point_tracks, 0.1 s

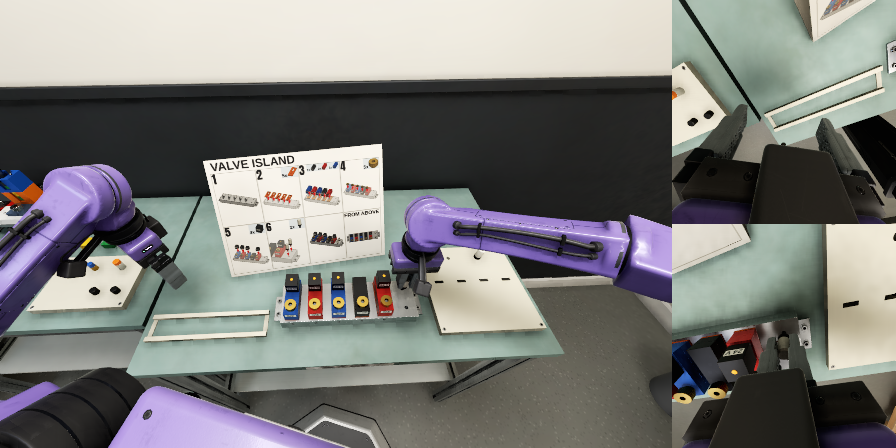R 162 132 598, 1 66 75, 100 -4 2, 16. L -359 93 532, 0 66 75, 84 41 -36, 92. Base. Head 14 49. Camera 609, 0 -66 -75
0: (416.5, 249.9, 0.508)
1: (396.9, 280.1, 0.598)
2: (412.1, 279.5, 0.599)
10: (126.3, 230.9, 0.442)
11: (178.3, 281.1, 0.512)
12: (145.9, 255.5, 0.552)
base: (0.000, 0.000, 0.000)
head: (0.249, 0.848)

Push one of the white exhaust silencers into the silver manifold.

0: (415.7, 251.5, 0.513)
1: (399.7, 281.2, 0.603)
2: (408.2, 280.8, 0.603)
10: (126.4, 230.9, 0.442)
11: (178.4, 281.1, 0.512)
12: (146.0, 255.5, 0.552)
